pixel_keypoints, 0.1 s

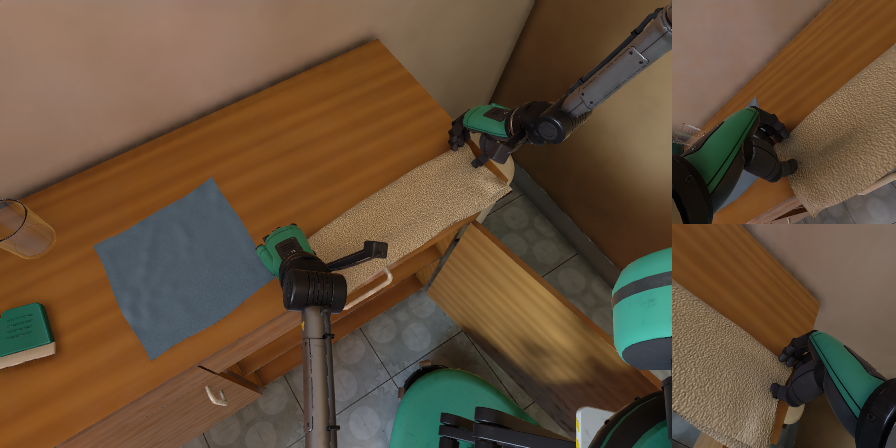R 255 -139 827, -1 43 90, -60 -73 34, 36, tips 15 21 124, 21 72 125, 4 72 125, -13 73 121, -27 75 109. L -66 64 733, -2 38 92, 47 82 -33, 36, tips 15 -22 125, 21 -72 125, 4 -72 125, -12 -73 121, -28 -75 109. Camera 1518, -1 -44 -90

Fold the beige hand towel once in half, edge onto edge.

R647337511639413509617382511t500500500l500500500 L457522514469580511454536513t500500500m500500500l500500500
